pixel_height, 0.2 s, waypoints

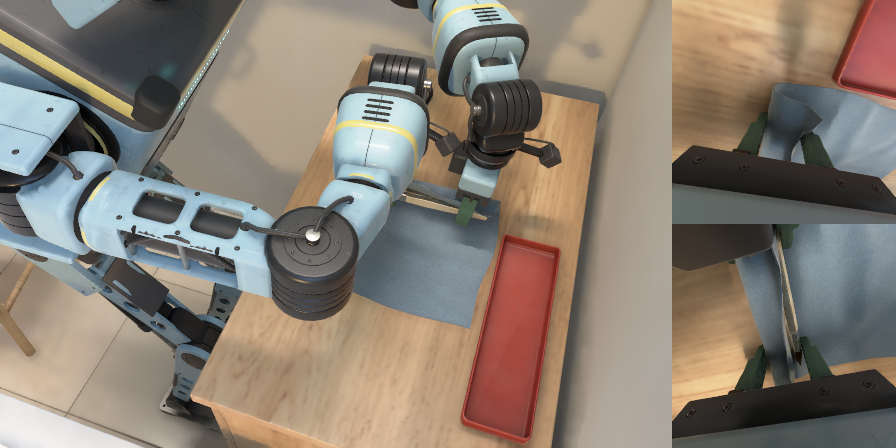R 87 756 656, 5 100 -2, -35 -1 -94, 46. L 198 755 614, -8 100 3, -35 1 -94, 45. Base. Camera 771, -1 79 61, 100 1 0

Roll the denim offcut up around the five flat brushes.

R394185015500500500498 L466204016500500500498
